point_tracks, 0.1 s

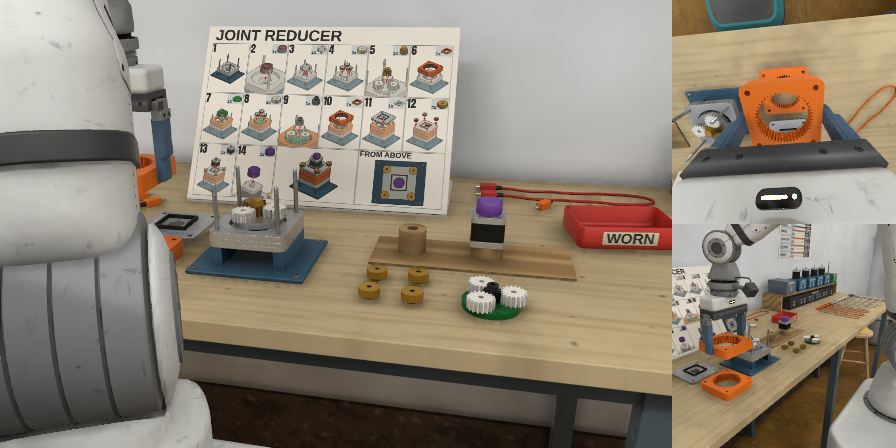R -257 -68 775, 1 94 35, -98 -7 21, 97. Base. Camera 334, -1 -94 -35
0: (108.6, 65.3, 0.733)
1: (166.6, 169.4, 0.763)
2: (78.4, 164.6, 0.787)
base: (0.000, 0.000, 0.000)

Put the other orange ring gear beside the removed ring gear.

0: (110.6, 101.5, 0.748)
1: (165.5, 202.4, 0.777)
2: (82.8, 196.6, 0.802)
